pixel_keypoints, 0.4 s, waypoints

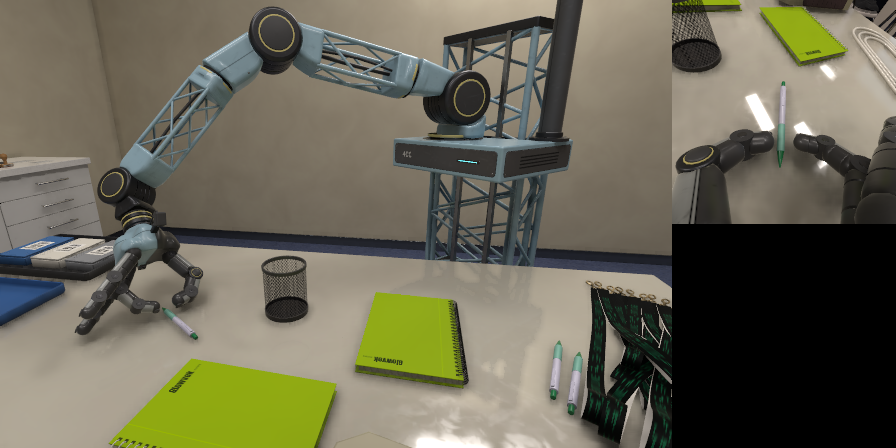R -312 154 669, 47 80 -36, -70 9 -71, 23, tips 0 -24 158, 30 125 157, 0 22 160, -30 125 157. Camera 361, -2 -96 -30

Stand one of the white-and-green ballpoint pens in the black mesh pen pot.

R315552503345628503322637503t500500500i500500500m500500500r500500500
